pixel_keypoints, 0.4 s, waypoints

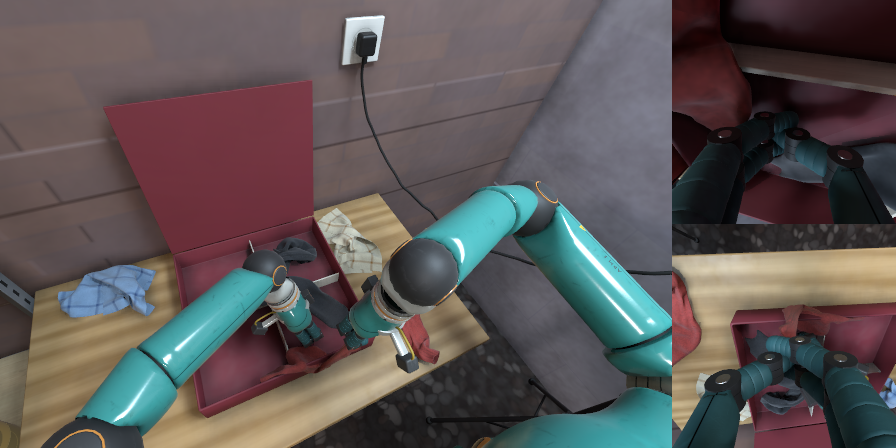R 36 182 539, -25 56 79, -88 22 -43, 0, tips 0 4 141, 12 -6 141, -12 -3 143. L -50 235 699, 29 67 68, -42 -55 72, 0, tips 0 -3 141, 12 4 142, -12 3 144. Base. Camera 1447, 8 -65 -75

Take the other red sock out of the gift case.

R550615469528653475517660474t500522483i500486491m500482489 L453622507474659506476670506t500477483i500518489m500520487
